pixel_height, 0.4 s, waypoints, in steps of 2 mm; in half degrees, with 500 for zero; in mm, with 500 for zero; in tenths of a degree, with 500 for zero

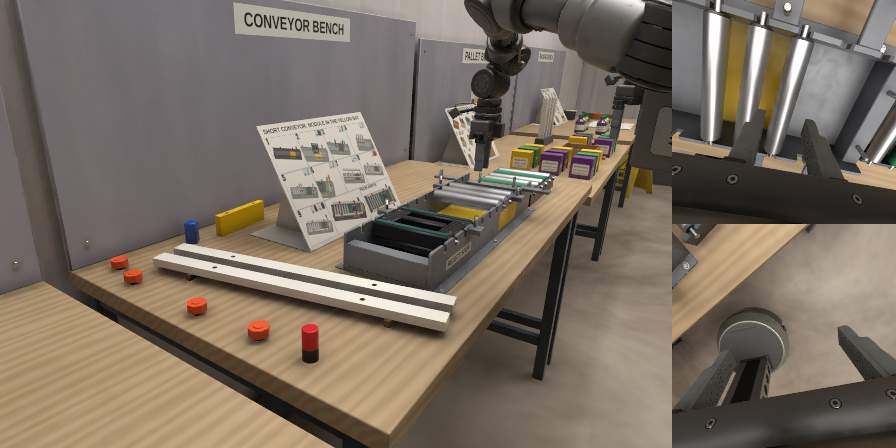R 780 167 1248, 0 100 0, 86 0 51, 110. L 389 251 1213, 0 100 0, 56 0 83, 39. Base. Camera 1214, 0 33 95, 100 -1 0

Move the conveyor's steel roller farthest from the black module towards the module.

R626131524 L481167478501503500500 B500500500
